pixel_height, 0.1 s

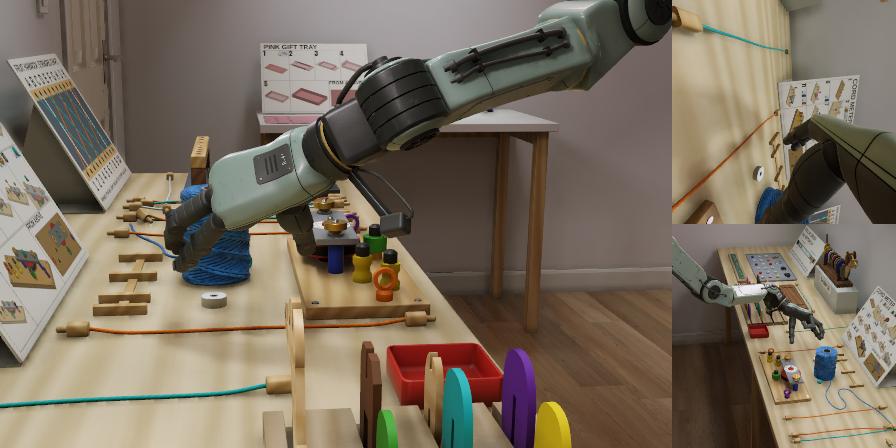R -99 235 954, -20 67 72, -96 0 -27, 115, tips 20 -13 147, 30 125 149, 8 126 150, -14 48 80. Camera 318, 0 21 98, 100 -1 0

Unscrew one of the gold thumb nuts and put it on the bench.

R245245085498504501494t500508501i500497501m500496500r500500500
